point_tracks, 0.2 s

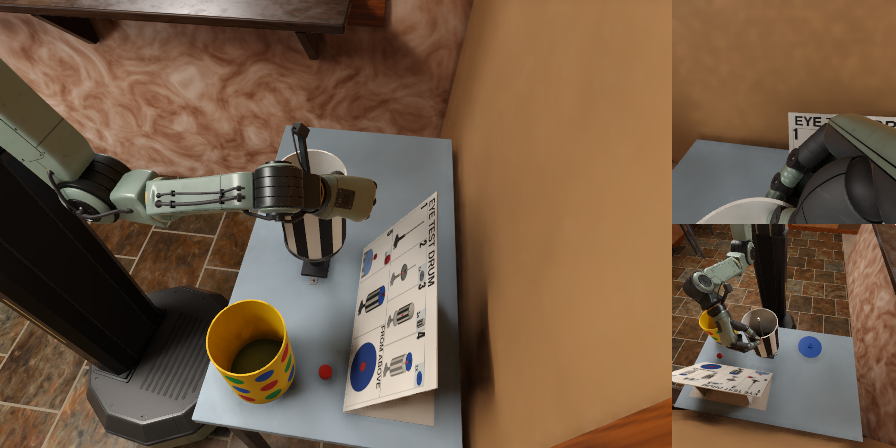R 22 -75 854, -8 -13 99, 97 21 10, 0, tips 20 47 148, 30 62 148, 10 64 150, -14 52 67. Camera 1715, -1 -60 -80
0: (352.5, 189.5, 0.736)
1: (340.8, 185.4, 0.853)
2: (350.3, 187.5, 0.855)
3: (0.020, 0.047, 0.148)
4: (0.030, 0.062, 0.148)
5: (0.010, 0.064, 0.150)
6: (-0.014, 0.052, 0.067)

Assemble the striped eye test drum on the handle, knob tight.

0: (352.5, 190.8, 0.736)
1: (340.5, 186.5, 0.854)
2: (349.9, 188.6, 0.856)
3: (0.025, 0.074, 0.136)
4: (0.029, 0.058, 0.146)
5: (0.006, 0.045, 0.138)
